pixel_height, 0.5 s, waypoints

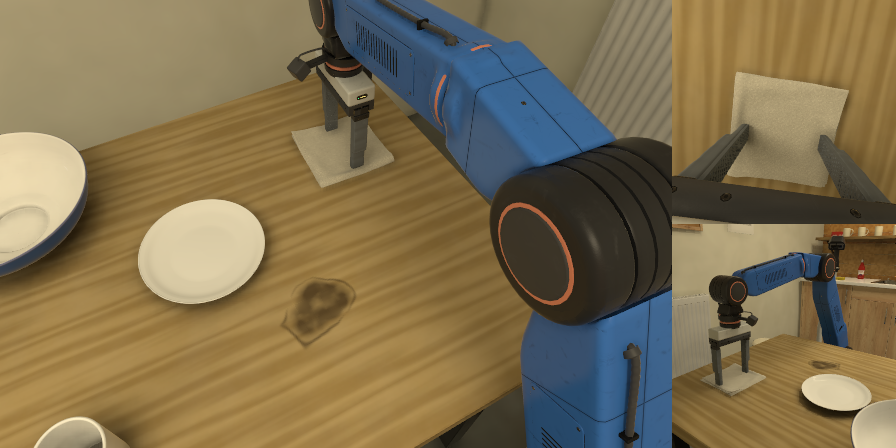R 4 632 667, -1 100 0, -43 0 90, 100. Camera 647, -1 80 60, 100 2 0

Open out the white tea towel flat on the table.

R363137014501494499500
